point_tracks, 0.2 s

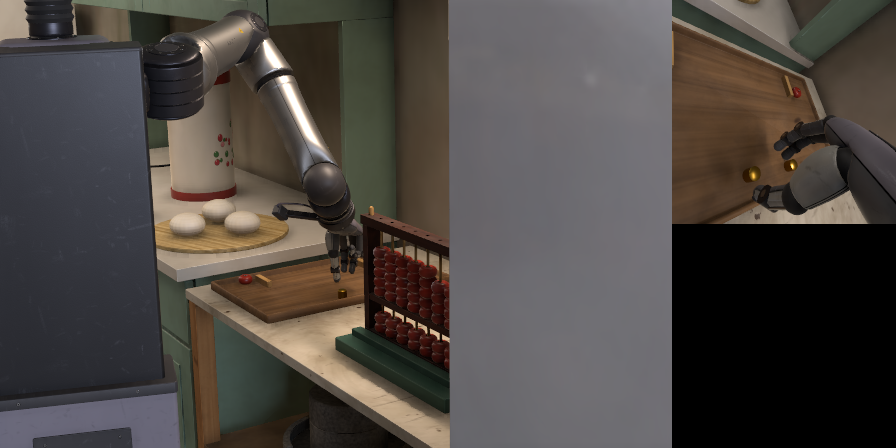R 11 82 1953, 3 97 25, 38 -24 89, 40, tips 12 13 105, 20 65 105, 6 66 105, -8 34 55. Base. Camera 628, -3 -97 -25
0: (339.6, 203.0, 1.923)
1: (335.1, 274.7, 1.926)
2: (347.9, 265.2, 1.980)
3: (0.012, 0.013, 0.105)
4: (0.020, 0.065, 0.105)
5: (0.006, 0.066, 0.105)
6: (-0.008, 0.034, 0.055)
base: (0.000, 0.000, 0.000)

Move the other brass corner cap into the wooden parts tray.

0: (339.7, 179.3, 1.910)
1: (335.1, 251.7, 1.913)
2: (348.0, 242.6, 1.966)
3: (0.013, 0.013, 0.105)
5: (0.006, 0.065, 0.105)
